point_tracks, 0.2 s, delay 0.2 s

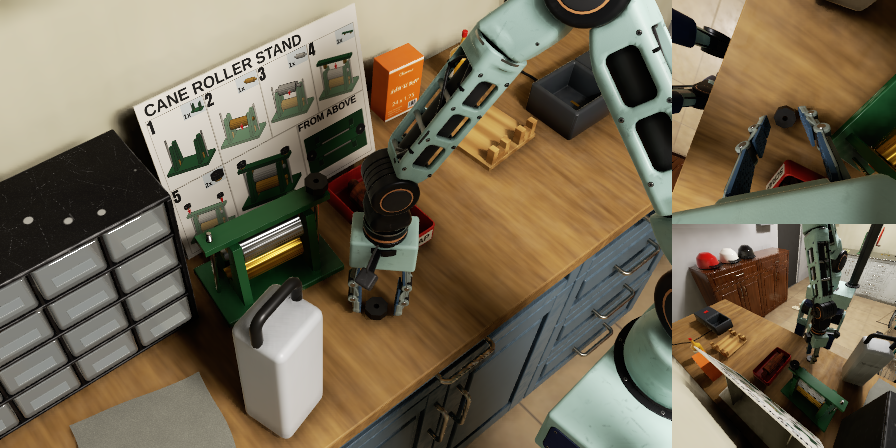R 67 122 1215, -1 63 78, -100 -8 5, 52. Base. Camera 1876, 1 -63 -77
0: (381.6, 254.3, 1.122)
1: (399.9, 301.5, 1.213)
2: (354.4, 297.8, 1.216)
base: (0.000, 0.000, 0.000)

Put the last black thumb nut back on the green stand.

0: (380.8, 256.6, 1.125)
1: (399.0, 303.4, 1.216)
2: (353.6, 299.7, 1.219)
